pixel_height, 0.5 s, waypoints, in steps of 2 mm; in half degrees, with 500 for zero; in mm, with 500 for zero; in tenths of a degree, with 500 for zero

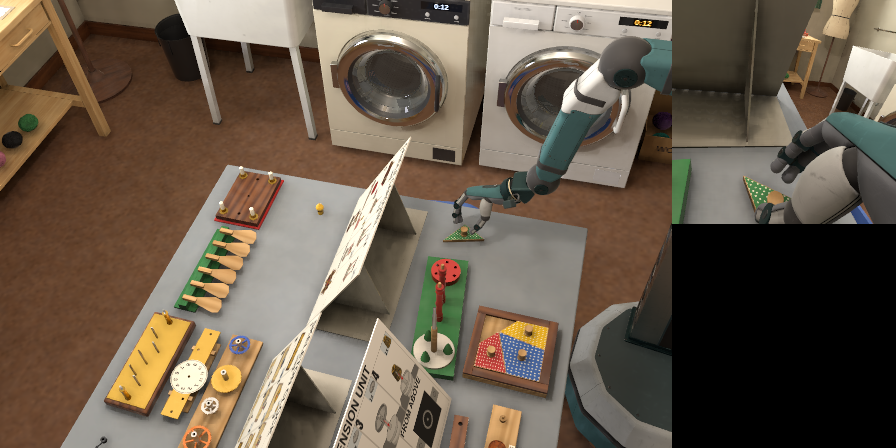R 191 1362 1133, -41 87 -29, -64 -5 76, 32, tips 15 23 124, 23 69 125, 6 69 125. Base. Camera 2218, -8 76 65, 100 10 0

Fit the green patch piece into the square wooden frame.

R464228417500500500490t500506501i500495500m500495500
